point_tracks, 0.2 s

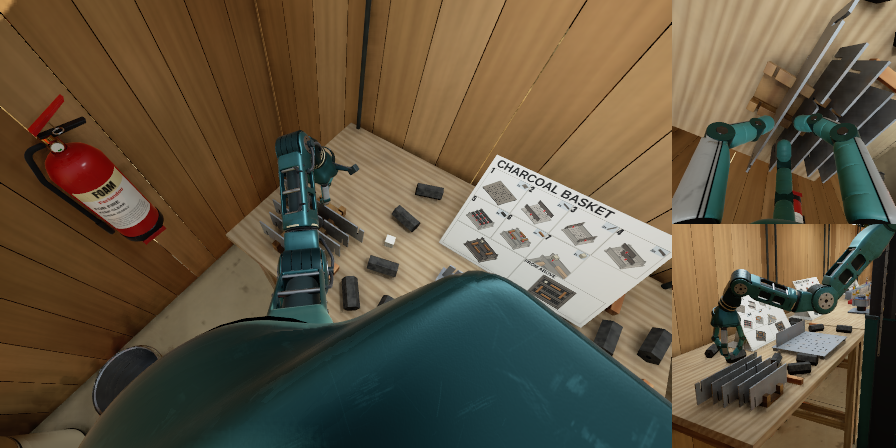R -46 -87 835, -1 52 86, -62 67 -41, 28, tips 0 -22 152, 19 11 153, -19 11 152. Base. Camera 805, 0 -52 -86
0: (317.3, 164.5, 0.732)
1: (324.4, 187.8, 0.845)
2: (313.9, 198.2, 0.825)
3: (0.000, -0.022, 0.152)
4: (0.019, 0.011, 0.153)
5: (-0.019, 0.011, 0.152)
base: (0.000, 0.000, 0.000)

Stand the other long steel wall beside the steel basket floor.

0: (317.7, 170.6, 0.747)
1: (324.7, 192.7, 0.860)
2: (314.3, 203.0, 0.840)
5: (-0.020, 0.011, 0.152)
